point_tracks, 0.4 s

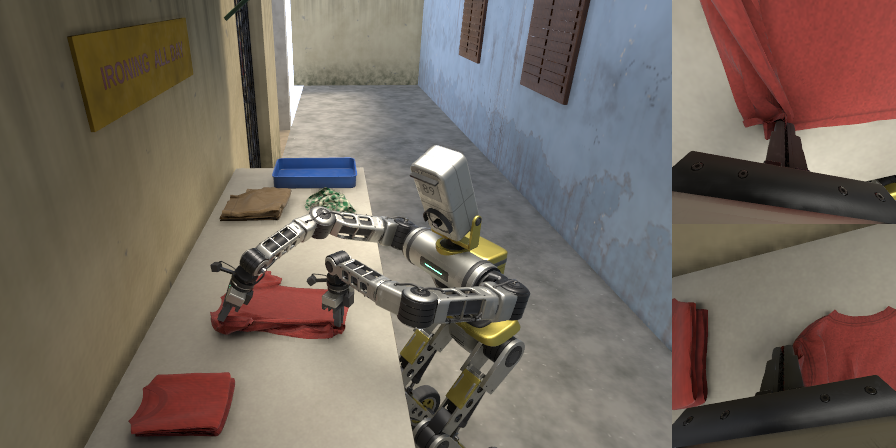R -331 267 1332, -50 78 37, -4 -45 89, 4. L 8 298 1392, 1 89 45, 53 -38 76, 2. Base. Camera 923, -1 -89 -45
0: (239.1, 284.5, 1.288)
1: (220.8, 317.1, 1.322)
2: (222.3, 312.0, 1.343)
10: (337.5, 287.8, 1.338)
11: (339.6, 318.6, 1.400)
12: (335.8, 322.5, 1.384)
base: (0.000, 0.000, 0.000)

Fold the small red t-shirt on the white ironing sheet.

0: (242.6, 278.6, 1.324)
1: (226.6, 309.5, 1.367)
2: (229.3, 304.4, 1.389)
10: (337.5, 287.9, 1.338)
11: (339.5, 318.7, 1.399)
12: (336.0, 322.3, 1.384)
